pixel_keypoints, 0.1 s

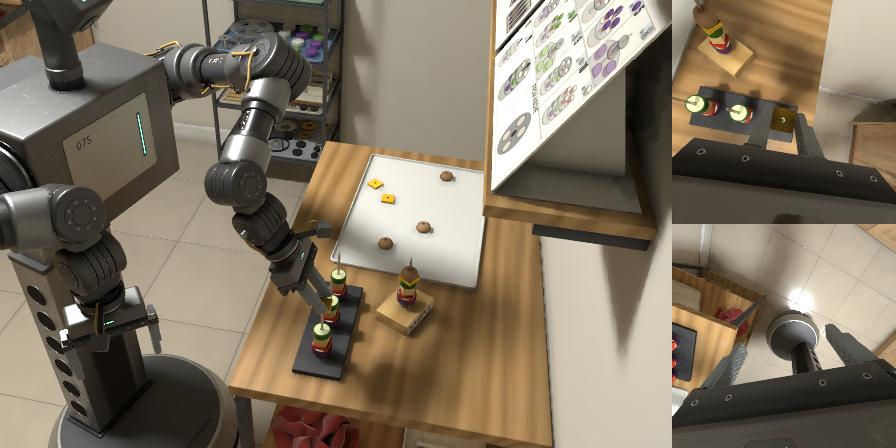R -346 212 1036, -3 77 63, -89 27 -36, 110. L -26 141 1220, 51 73 46, -20 62 -76, 31. Base. Camera 1053, 3 -77 -63

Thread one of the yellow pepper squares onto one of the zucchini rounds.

R268619500 L451549505483628508487605502 B500500500
